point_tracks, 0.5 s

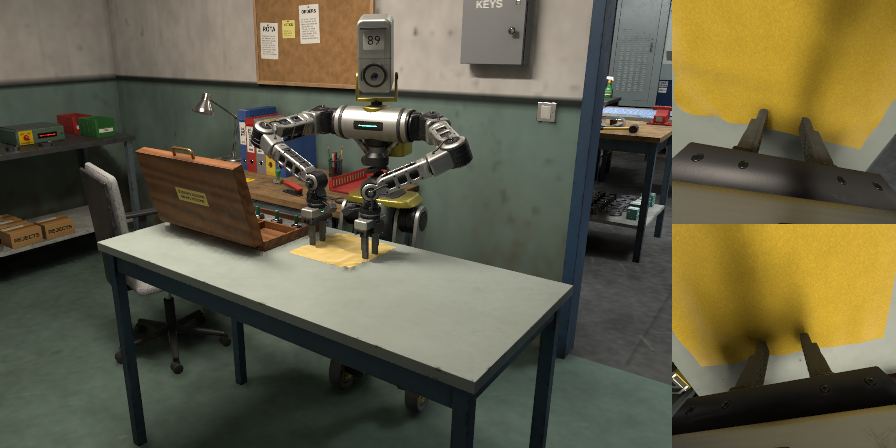R -64 54 2030, 1 95 30, -61 25 -76, 43. L 110 93 1902, 1 95 30, 61 -25 75, 43. Base. Camera 680, -1 -95 -30
0: (315.8, 205.3, 1.994)
1: (322.3, 236.4, 2.054)
2: (310.8, 241.3, 2.006)
10: (369.2, 216.3, 1.865)
11: (374.6, 249.0, 1.925)
12: (363.4, 254.6, 1.878)
base: (0.000, 0.000, 0.000)

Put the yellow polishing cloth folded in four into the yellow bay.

0: (315.8, 206.1, 1.995)
1: (321.6, 237.5, 2.052)
2: (311.5, 241.7, 2.010)
10: (369.4, 217.6, 1.866)
11: (373.9, 250.6, 1.923)
12: (364.1, 255.5, 1.882)
